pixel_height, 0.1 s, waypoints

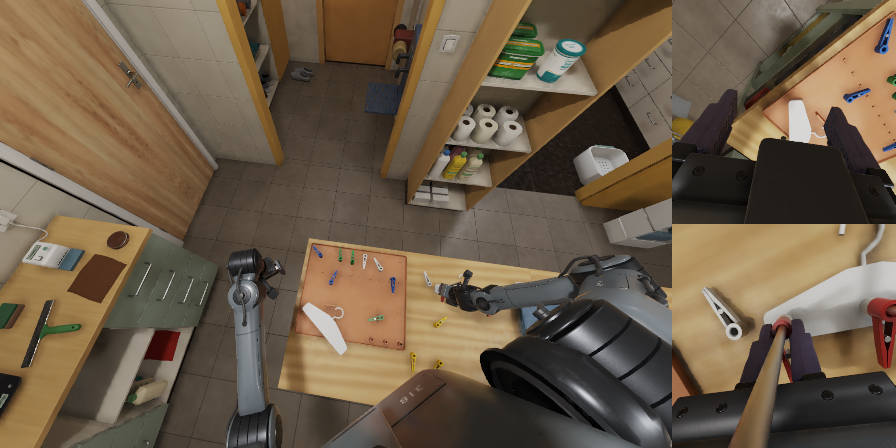R 466 996 136, 9 96 27, 95 0 -32, 18. L -232 776 144, 0 100 0, 86 0 51, 94. Base. Camera 1043, 0 91 41, 100 0 0

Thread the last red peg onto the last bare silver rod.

R444289048500500500491 L267277267 B500499500
